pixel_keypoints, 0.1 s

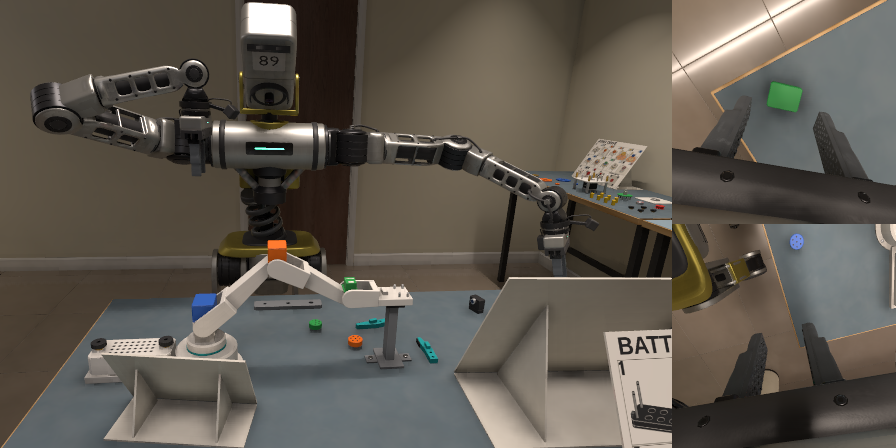R -316 -126 1034, -4 96 28, 8 28 -96, 35. L 594 139 1187, 18 97 15, -53 22 -82, 60. Base. Camera 513, 4 -96 -28

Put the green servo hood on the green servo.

R360337500 L717513501720586501724572501 B500500500
